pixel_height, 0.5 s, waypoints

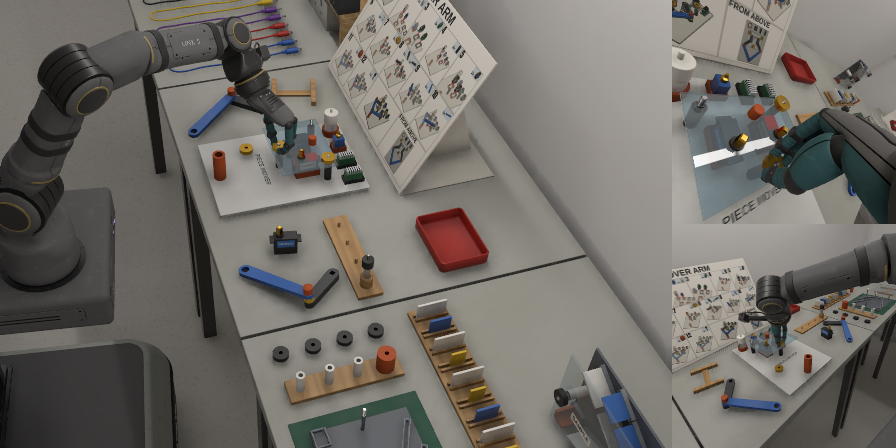R -61 1071 1274, 0 100 0, 78 0 -63, 10, tips 14 24 105, 19 46 106, 3 46 105. Camera 1134, 3 71 71, 100 -4 0

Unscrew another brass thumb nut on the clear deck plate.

R280144063500514500490t499505499i499497499m500500500
